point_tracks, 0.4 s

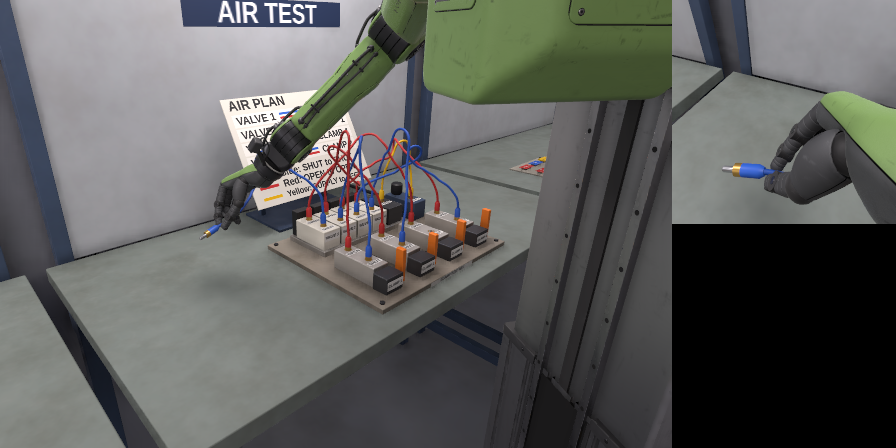R -232 -3 955, -31 95 -2, -73 -22 64, 0, tips 20 38 125, 21 57 126, 6 33 91, -11 41 108. Base. Camera 1361, 0 -92 -39
0: (241.8, 167.0, 0.958)
1: (226.8, 222.5, 0.949)
2: (221.2, 220.4, 0.961)
3: (0.020, 0.038, 0.125)
4: (0.021, 0.057, 0.126)
5: (0.006, 0.033, 0.091)
6: (-0.011, 0.041, 0.108)
base: (0.000, 0.000, 0.000)

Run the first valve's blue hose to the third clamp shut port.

0: (231.6, 158.0, 0.939)
1: (216.9, 214.5, 0.923)
2: (211.3, 213.0, 0.936)
3: (0.020, 0.043, 0.124)
4: (0.021, 0.052, 0.125)
6: (-0.010, 0.039, 0.106)
